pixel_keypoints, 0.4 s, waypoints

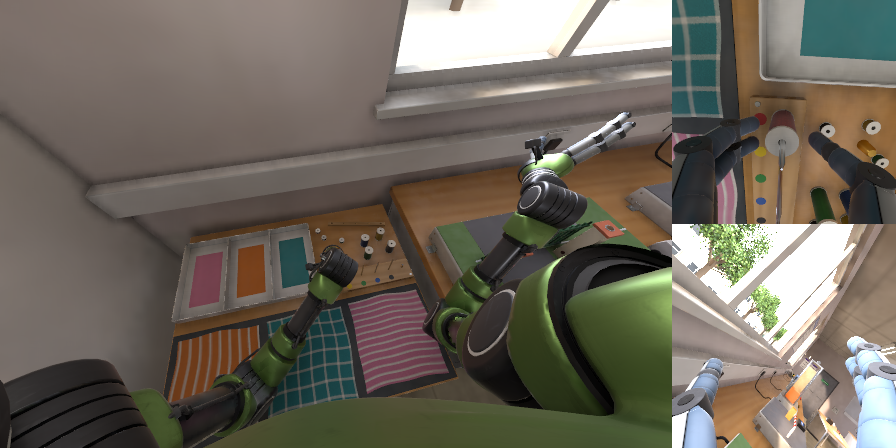R 550 -206 513, 69 -72 6, 22 13 -97, 126, tips 0 -75 146, 12 74 147, -12 74 147. L -7 176 766, 0 57 82, -18 -81 56, 51, tips 0 35 145, 12 -34 147, -12 -33 146. Base. Head -10 55. Camera 791, 0 -57 -82

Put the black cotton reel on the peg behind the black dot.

R704420500t500500500i500500500m500500500 L497546468495554477499588468t500501500i500500500m500499500 B500500500
